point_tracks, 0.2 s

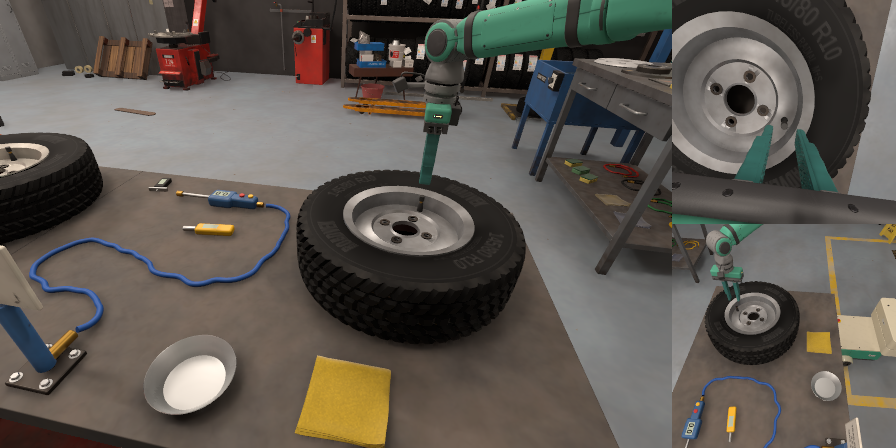R 208 -114 797, -3 84 55, 24 -53 82, 34. Camera 535, 2 -83 -55
0: (434.1, 122.1, 0.732)
1: (424.4, 178.7, 0.775)
2: (424.9, 169.2, 0.819)

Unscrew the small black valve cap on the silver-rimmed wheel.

0: (433.9, 123.7, 0.733)
1: (423.3, 179.9, 0.778)
2: (425.4, 170.4, 0.821)
